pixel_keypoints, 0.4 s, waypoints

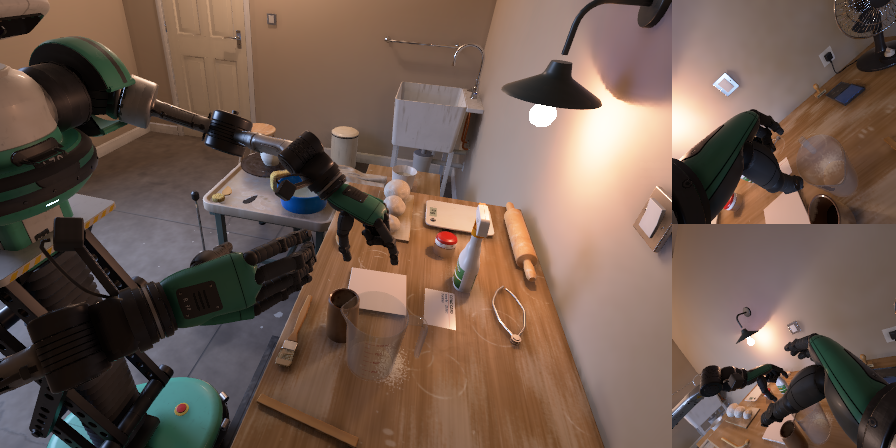R -94 26 487, 30 -32 90, 93 -11 -35, 96, tips 15 -12 123, 21 106 124, 4 106 125, -13 107 122, -28 104 102. L 62 59 690, 17 88 44, -91 -4 42, 51, tips 15 -2 125, 15 -92 126, 6 -44 74, -10 -41 66, -21 -40 59. Camera 684, 6 -83 -55

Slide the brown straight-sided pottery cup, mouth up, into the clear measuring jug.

R370592502390534501467522501 L489514619483589609524574645t500512499i500489499m500500500r500500499l500500499
